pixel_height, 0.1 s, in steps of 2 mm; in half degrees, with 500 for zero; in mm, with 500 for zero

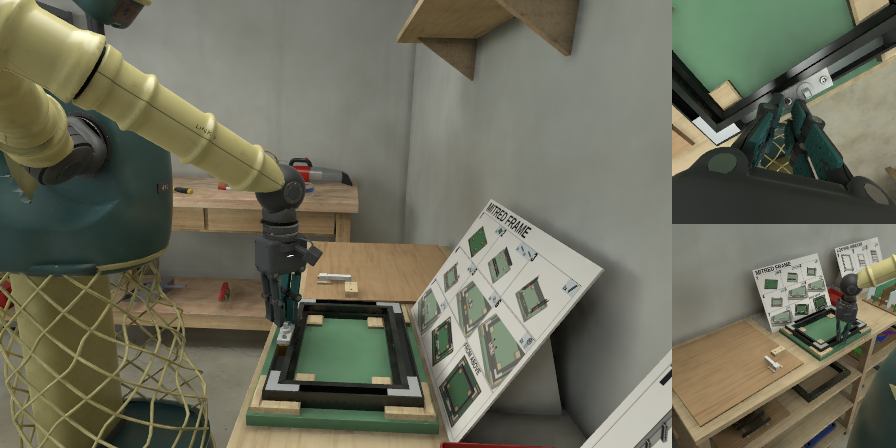R -91 362 740, 0 100 0, -77 0 -64, 14. Camera 1294, 1 25 97, 100 -3 0

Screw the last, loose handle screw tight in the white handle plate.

R280311465500488500493
